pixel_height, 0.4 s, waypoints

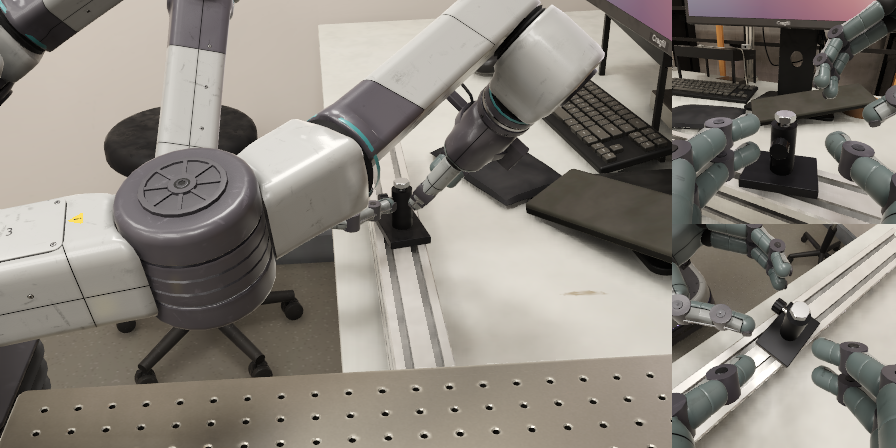R 92 464 911, -40 77 49, 59 -19 78, 41, tips 0 -30 145, 12 28 146, -12 28 146. L 18 491 948, 93 3 37, 37 0 -93, 47, tips 0 39 146, 12 -25 147, -12 -25 147. Camera 615, -2 49 87, 100 4 0

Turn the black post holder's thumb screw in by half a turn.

R421188132503471487501t500499500i500500500m500500500 L363198116501508498478t500486500i500507499m500507500
